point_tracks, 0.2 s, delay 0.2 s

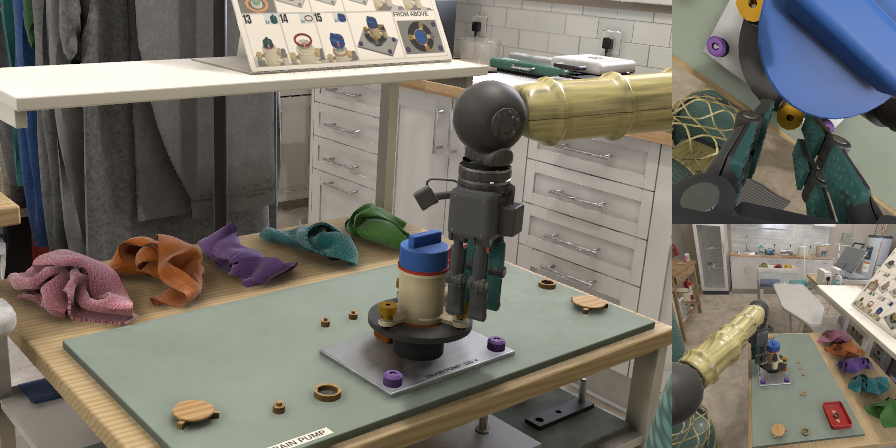R 175 93 1133, -3 95 30, 53 -23 81, 32. Camera 533, 3 -95 -30
0: (480.9, 205.7, 1.097)
1: (464.6, 303.1, 1.112)
2: (481.3, 290.9, 1.154)

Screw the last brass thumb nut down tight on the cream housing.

0: (481.7, 204.2, 1.110)
1: (480.8, 302.0, 1.121)
2: (467.2, 287.1, 1.169)
